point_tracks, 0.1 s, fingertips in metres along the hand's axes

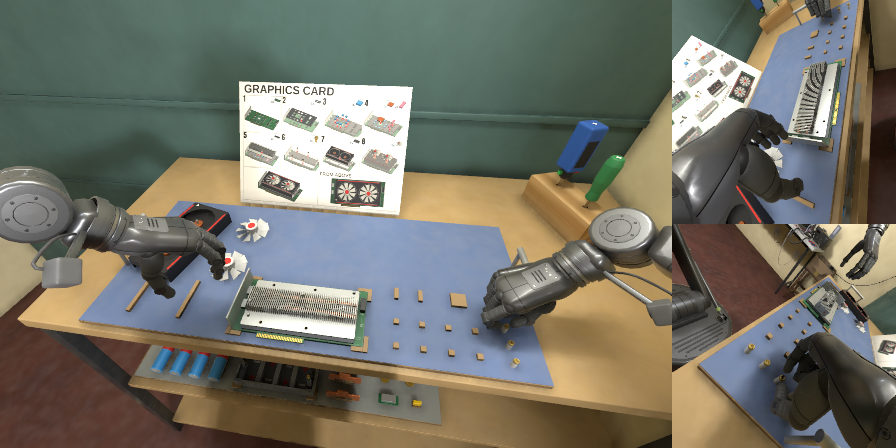R 290 178 536, -7 74 66, -99 3 -13, 7, tips 18 31 107, 18 63 108, 7 43 74, -10 40 66, -21 39 60. L -229 90 493, 2 73 68, -85 37 -38, 58, tips 15 -10 124, 21 -83 126, 4 -83 125, -12 -84 122, -27 -85 109. Base. Camera 516, -2 -74 -68
0: (536.3, 282.7, 0.456)
1: (508.9, 324.7, 0.538)
2: (494.7, 325.7, 0.534)
3 thumb: (0.018, 0.031, 0.107)
4 index: (0.018, 0.063, 0.108)
5 middle: (0.007, 0.043, 0.074)
6 ring: (-0.010, 0.040, 0.066)
7 little: (-0.021, 0.039, 0.060)
10: (161.8, 224.7, 0.412)
11: (166.4, 290.6, 0.479)
12: (216.2, 269.1, 0.508)
13 thumb: (0.015, -0.010, 0.124)
14 index: (0.021, -0.083, 0.126)
15 middle: (0.004, -0.083, 0.125)
16 ring: (-0.012, -0.084, 0.122)
17 little: (-0.027, -0.085, 0.109)
base: (0.000, 0.000, 0.000)

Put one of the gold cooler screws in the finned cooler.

0: (535.4, 285.0, 0.458)
1: (508.2, 326.4, 0.540)
2: (494.1, 327.5, 0.536)
6 ring: (-0.010, 0.040, 0.065)
10: (161.6, 224.7, 0.412)
11: (166.3, 290.7, 0.479)
12: (216.2, 269.1, 0.508)
14 index: (0.021, -0.084, 0.126)
17 little: (-0.027, -0.086, 0.109)
